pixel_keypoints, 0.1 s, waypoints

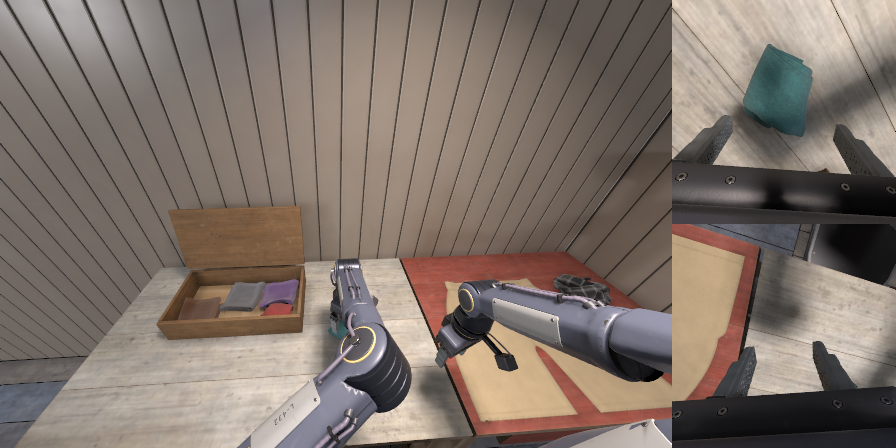R 288 330 564, 0 83 56, -91 23 -34, 59. L 33 318 768, 0 83 56, -60 44 -66, 108. Base. Camera 796, 0 -83 -56

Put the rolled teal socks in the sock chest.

R628653501 L518616507505667515527632499 B500500500
